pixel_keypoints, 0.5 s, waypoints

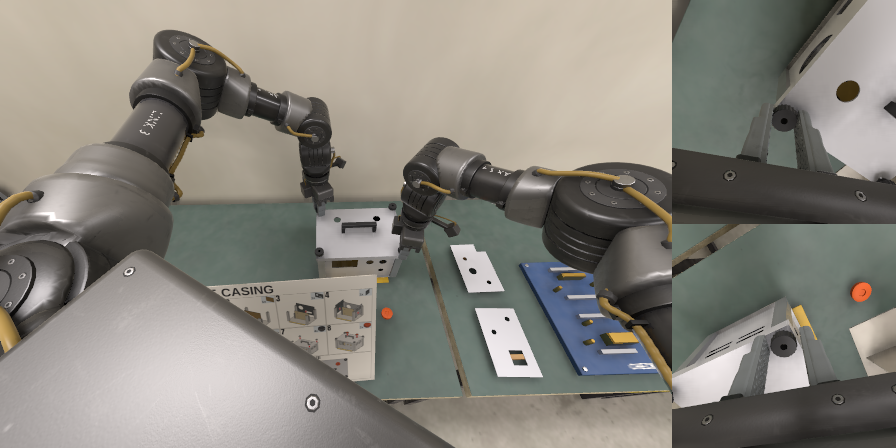R 182 68 685, 0 63 78, -20 76 -61, 32. L -52 -46 777, -1 63 78, 46 69 -55, 23. Base. Camera 732, 0 -63 -78

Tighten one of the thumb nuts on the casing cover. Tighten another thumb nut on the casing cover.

R583465410 L480430498486485493478466503 B500500500
